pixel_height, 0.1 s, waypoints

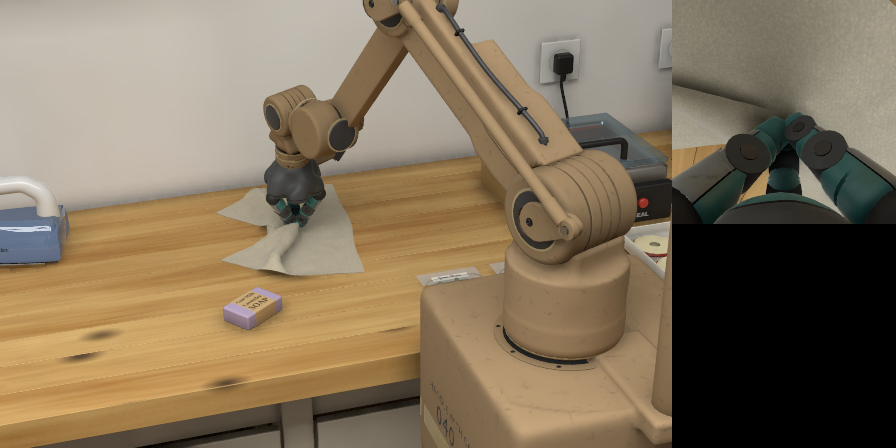R -103 854 1777, -3 98 21, 16 21 -97, 0, tips 0 -6 117, 9 5 120, -9 5 120. Camera 885, -2 44 90, 100 4 0

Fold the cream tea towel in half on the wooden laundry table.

R297212035500500500512t500520482i476486474m524485473
